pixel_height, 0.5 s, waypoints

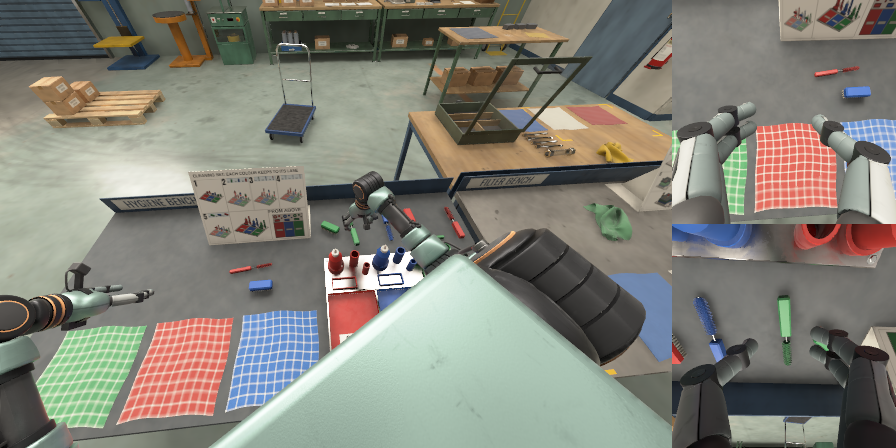R 86 674 524, -3 98 17, -98 0 -19, 58, tips 0 -38 146, 12 37 146, -12 37 147. L -507 544 206, 0 85 53, 100 0 0, 61, tips 0 40 145, 12 -38 146, -12 -39 146. Base. Head -35 52. Camera 793, 0 79 61, 100 0 0

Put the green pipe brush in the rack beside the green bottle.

R357228089501500500501t500500500i500500500m500500500 L130293249500500500501t500500500i500500500m500500500 B500500500
